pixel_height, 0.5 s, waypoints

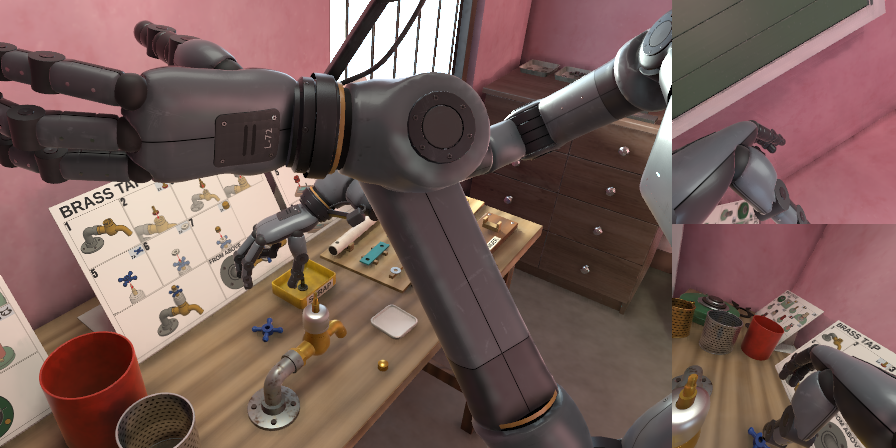R -108 581 711, -19 96 -21, -95 -23 -21, 60, tips 17 8 124, 27 85 125, 6 85 125, -13 40 66. L -157 96 332, -86 -17 49, 49 2 87, 96, tips 17 13 122, 29 -106 123, 6 -107 125, -18 -107 121. Base. Camera 721, 0 55 84, 100 0 0

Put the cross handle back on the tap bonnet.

R264317034527472481501t500500500i500500500m500500500r500500500 L077055624500500500500 B500500500
